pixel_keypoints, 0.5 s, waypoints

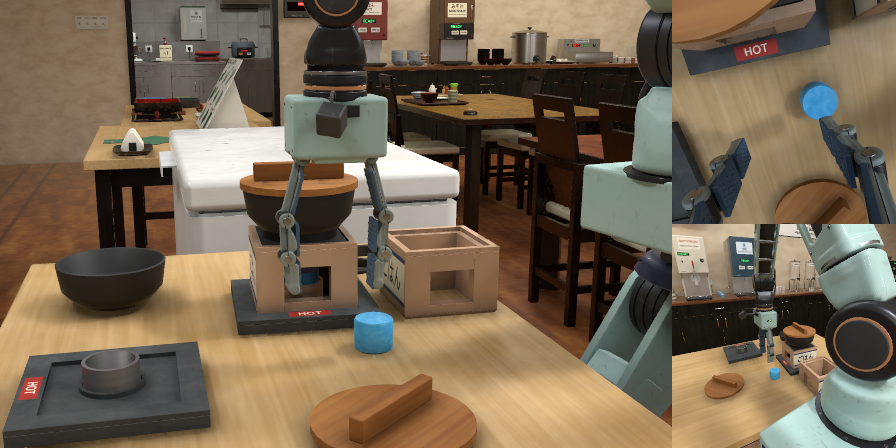R -2 49 853, 0 98 22, 97 -5 22, 74. Base. Camera 332, -1 -98 -22

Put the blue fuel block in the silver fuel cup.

R536415531493583531577574530 B500500500
